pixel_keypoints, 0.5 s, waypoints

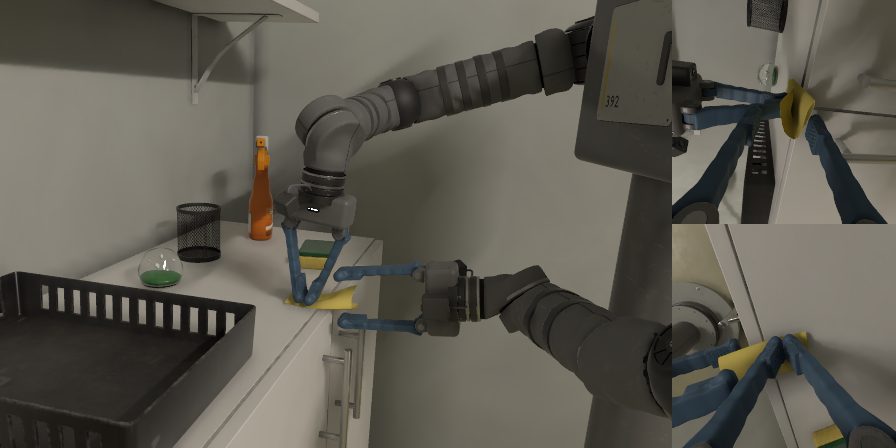R -45 108 821, -15 95 26, -93 -22 28, 0. L 17 109 803, -96 3 28, 8 98 19, 55. Camera 1113, 5 -97 -23

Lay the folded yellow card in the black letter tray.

R483496501478611502466606502 L588625506509639501507607511
